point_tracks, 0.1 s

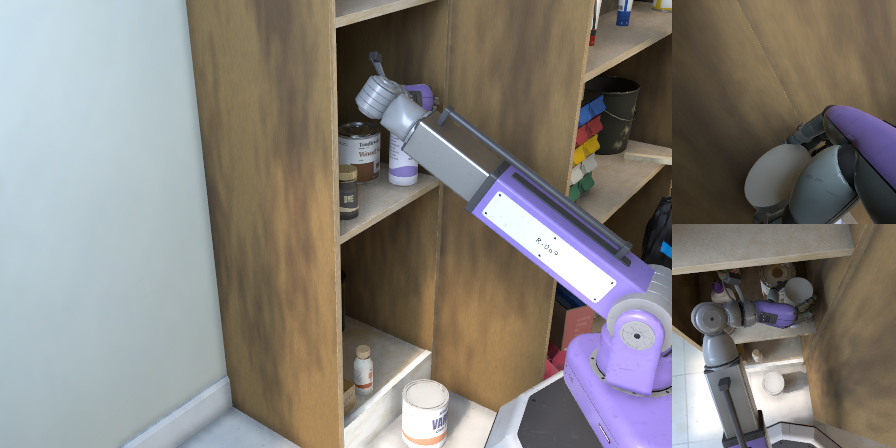R 157 -274 1614, -15 -2 99, 98 -10 15, 65, tips 15 9 122, 21 89 123, 4 88 123, -13 88 120, -28 88 104. Camera 1189, -2 -89 -45
0: (420.5, 90.8, 1.496)
1: (387.3, 100.6, 1.608)
2: (424.6, 97.7, 1.621)
3: (0.015, 0.009, 0.122)
4: (0.021, 0.089, 0.123)
5: (0.004, 0.088, 0.123)
6: (-0.013, 0.088, 0.120)
7: (-0.028, 0.088, 0.104)

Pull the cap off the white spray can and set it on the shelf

0: (421.3, 78.1, 1.484)
1: (391.1, 88.7, 1.597)
2: (422.1, 86.3, 1.607)
3: (0.018, 0.044, 0.114)
4: (0.021, 0.068, 0.123)
5: (0.005, 0.079, 0.122)
6: (-0.013, 0.085, 0.120)
7: (-0.028, 0.086, 0.105)
